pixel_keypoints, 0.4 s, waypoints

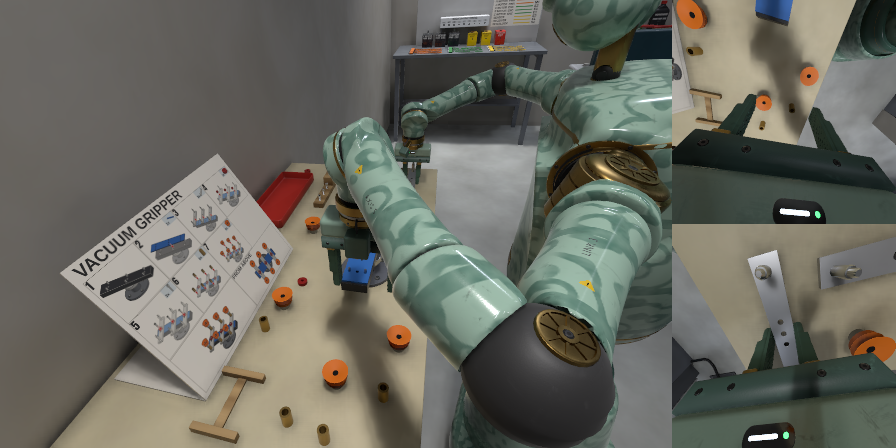R 252 -148 1188, 8 83 56, -96 -8 25, 27. L 44 87 558, 7 83 56, 96 9 -25, 74. Base. Camera 566, -7 -83 -55

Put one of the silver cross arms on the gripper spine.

R575367476577420480571419476 L525485500 B500500500
